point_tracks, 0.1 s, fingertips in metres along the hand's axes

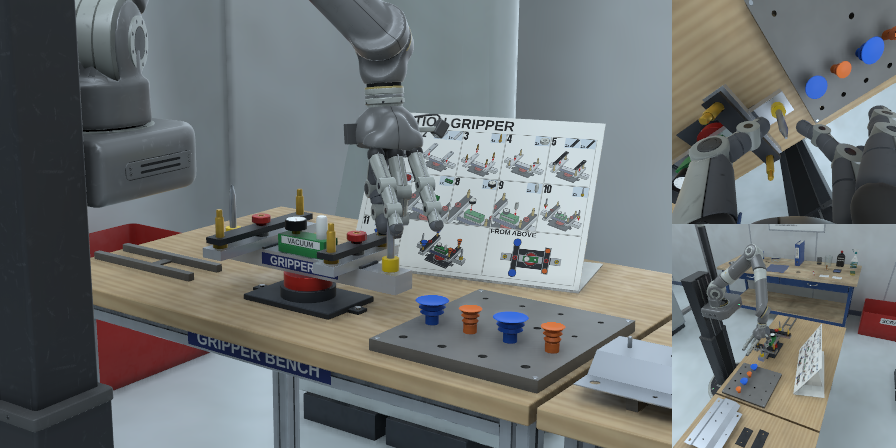R 83 -4 1704, 5 100 8, 28 6 -96, 35, tips 0 -31 176, 30 113 166, 0 27 178, -30 113 166. Base. Camera 555, -1 -97 -24
0: (385.6, 141.6, 1.694)
1: (383.4, 219.4, 1.730)
2: (395.4, 221.7, 1.677)
3 thumb: (0.000, -0.031, 0.176)
4 index: (0.030, 0.113, 0.166)
5 middle: (0.000, 0.027, 0.178)
6 ring: (-0.030, 0.113, 0.166)
base: (0.000, 0.000, 0.000)

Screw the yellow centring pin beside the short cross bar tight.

0: (385.9, 148.2, 1.693)
1: (383.2, 225.2, 1.733)
2: (395.4, 228.7, 1.680)
4 index: (0.030, 0.123, 0.158)
5 middle: (0.000, 0.028, 0.178)
6 ring: (-0.030, 0.122, 0.160)
